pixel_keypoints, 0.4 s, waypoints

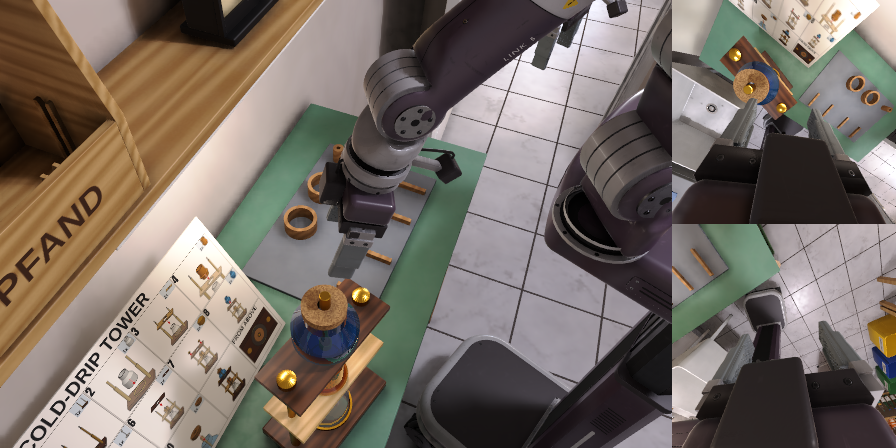R 440 -352 1074, -1 61 79, 67 -58 46, 94. L 6 20 647, -25 61 75, -3 -78 62, 74. Base. Camera 959, 1 -61 -79

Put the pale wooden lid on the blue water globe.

R736157501 L538352580516410572504488580 B500500500
